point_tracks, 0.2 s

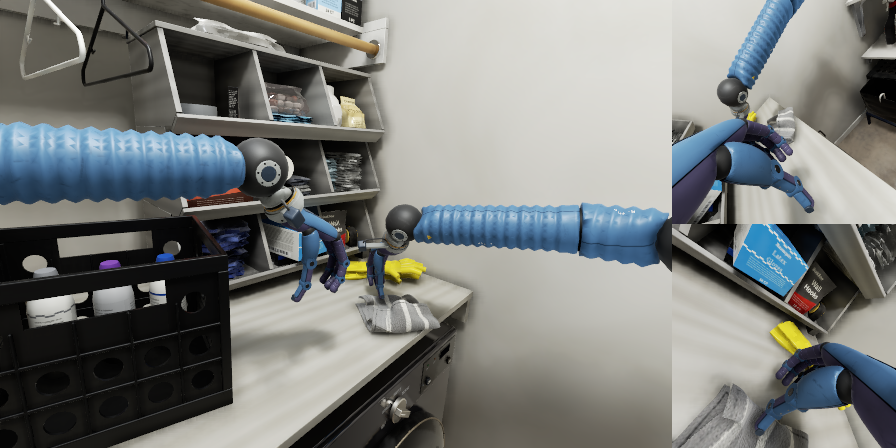R 114 173 926, -5 96 28, -18 -28 94, 57, tips 15 6 144, 23 78 142, 6 78 142, -11 79 137. L -37 114 601, -5 97 24, -78 12 -62, 58, tips 15 -5 144, 23 -78 142, 6 -78 142, -10 -79 138. Camera 432, 5 -97 -24
0: (380.6, 245.1, 0.892)
1: (381.1, 293.2, 0.889)
2: (372.8, 280.2, 0.962)
3: (0.015, 0.006, 0.144)
4: (0.023, 0.078, 0.142)
5: (0.006, 0.078, 0.142)
6: (-0.011, 0.079, 0.137)
10: (316.3, 221.8, 0.572)
11: (295.2, 292.8, 0.577)
12: (331.3, 282.4, 0.626)
13: (0.015, -0.005, 0.144)
14: (0.023, -0.078, 0.142)
15: (0.006, -0.078, 0.142)
16: (-0.010, -0.079, 0.138)

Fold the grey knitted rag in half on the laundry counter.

0: (385.9, 238.0, 0.902)
1: (387.0, 286.0, 0.890)
2: (378.7, 275.1, 0.966)
3: (0.015, 0.005, 0.144)
10: (316.1, 221.9, 0.572)
11: (295.1, 292.8, 0.577)
12: (331.1, 282.4, 0.625)
13: (0.015, -0.005, 0.143)
14: (0.023, -0.077, 0.143)
